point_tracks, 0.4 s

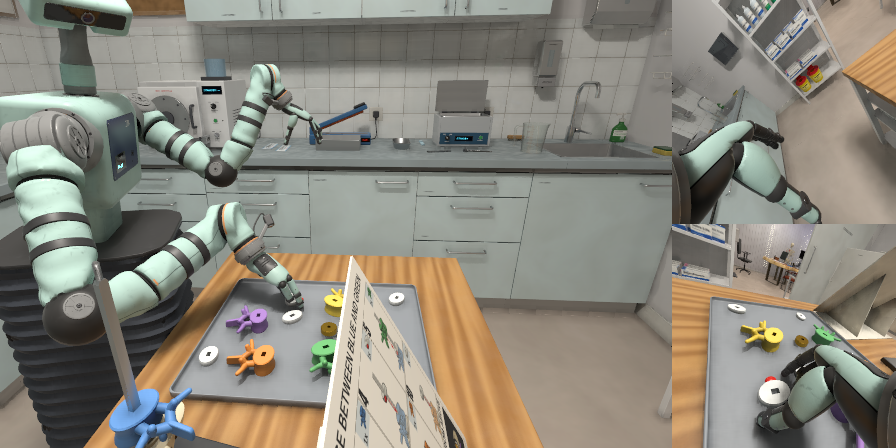R -93 152 799, 32 75 58, 60 31 -73, 35, tips 13 7 105, 13 72 106, 5 36 62. L -100 -247 1147, 1 93 37, -98 8 -17, 81, tips 13 10 103, 18 -89 104, 3 -90 105. Base. Camera 1305, -1 -93 -37
0: (266.3, 255.5, 0.730)
1: (283.9, 290.2, 0.820)
2: (297.5, 301.9, 0.779)
3: (0.013, 0.007, 0.105)
4: (0.013, 0.072, 0.106)
5: (0.005, 0.036, 0.062)
10: (300.1, 98.5, 1.102)
11: (284.9, 141.2, 1.138)
12: (318.4, 139.9, 1.155)
13: (0.013, 0.010, 0.103)
14: (0.018, -0.089, 0.104)
15: (0.003, -0.090, 0.105)
base: (0.000, 0.000, 0.000)

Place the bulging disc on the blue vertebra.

0: (266.3, 255.5, 0.730)
1: (285.1, 291.2, 0.816)
2: (296.2, 300.8, 0.783)
3: (0.013, 0.013, 0.105)
4: (0.013, 0.064, 0.106)
10: (300.1, 98.5, 1.102)
11: (284.8, 141.2, 1.138)
12: (318.3, 139.8, 1.155)
